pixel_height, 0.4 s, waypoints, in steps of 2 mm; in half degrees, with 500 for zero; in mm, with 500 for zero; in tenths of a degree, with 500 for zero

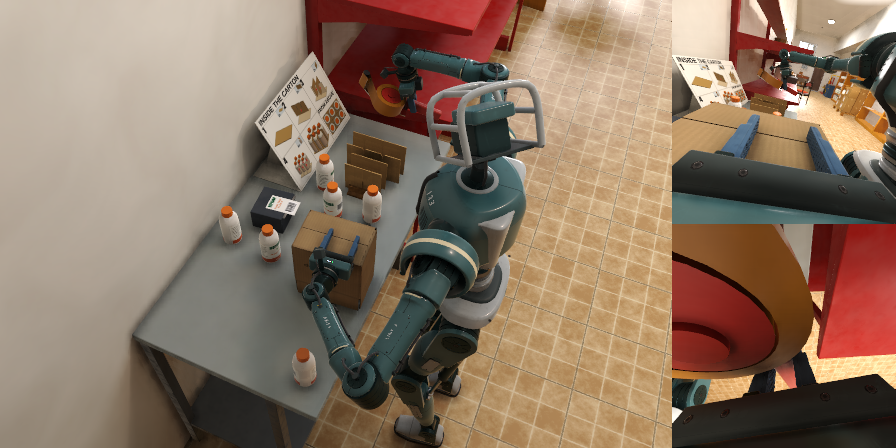R 255 1391 1648, 25 97 -6, 23 0 97, 22. L 6 1325 1022, 34 1 94, 94 0 -34, 66. Base. Camera 2432, -1 78 63, 100 1 0

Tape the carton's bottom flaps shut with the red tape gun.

R412102545502492515479 L342237552500500500501 B500500500
